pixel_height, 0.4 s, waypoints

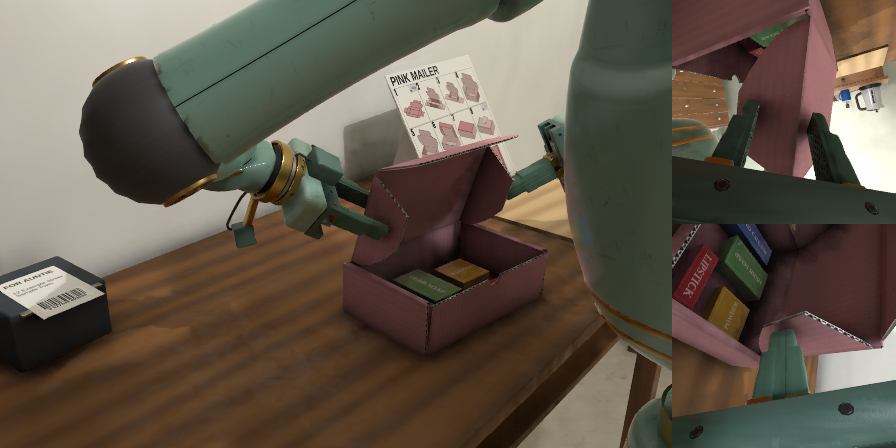R 238 326 913, -88 45 -16, -45 -89 -1, 0. L 41 316 795, 79 50 36, -19 -37 91, 44. Base. Camera 463, 0 38 92, 100 0 0

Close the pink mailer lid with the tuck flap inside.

R513195129499495492500 L374220141511500508499 B500500500
